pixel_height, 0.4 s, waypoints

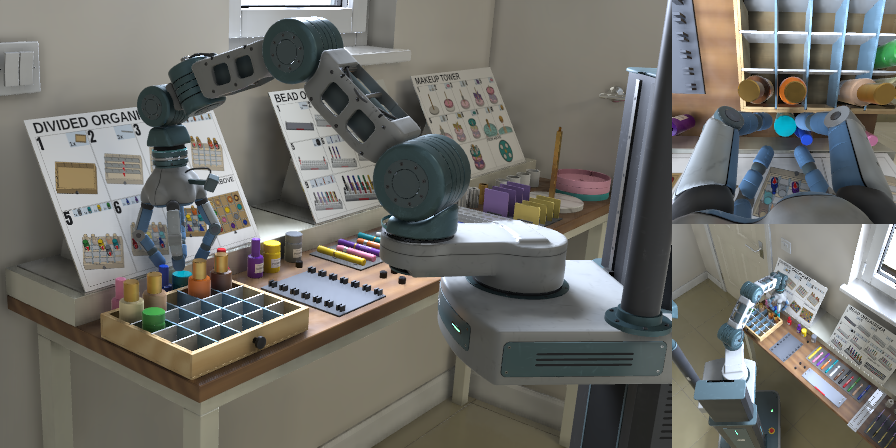R -246 502 1443, 11 99 -8, -99 10 -13, 49, tips 0 -34 158, 34 0 158, 0 34 158, -34 0 157. Base. Camera 589, 1 29 96, 100 -5 0

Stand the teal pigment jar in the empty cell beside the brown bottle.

R179271058500500500499t500500501i500500500m500500500r500500500 B500500500
